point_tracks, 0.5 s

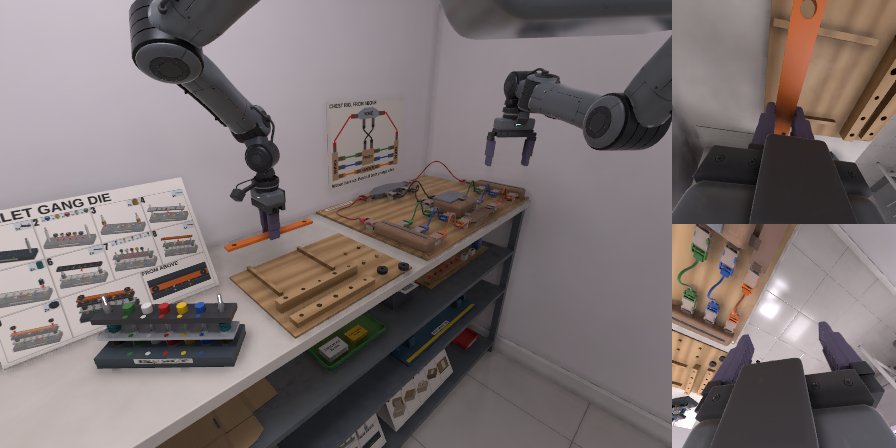R 506 -186 969, 2 92 40, 100 1 -8, 94. L -176 23 890, 2 91 40, 65 30 -70, 26. Base. Camera 490, -2 -92 -40
0: (513.7, 118.1, 0.921)
1: (485.8, 160.4, 0.974)
2: (525.7, 160.3, 0.965)
10: (265.5, 189.2, 0.841)
11: (274.5, 234.1, 0.874)
12: (266.0, 228.8, 0.906)
base: (0.000, 0.000, 0.000)

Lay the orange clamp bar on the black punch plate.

0: (513.5, 118.1, 0.921)
1: (485.7, 160.5, 0.974)
2: (525.5, 160.3, 0.965)
10: (241.8, 188.0, 0.760)
11: (249.3, 236.1, 0.800)
12: (247.3, 233.0, 0.816)
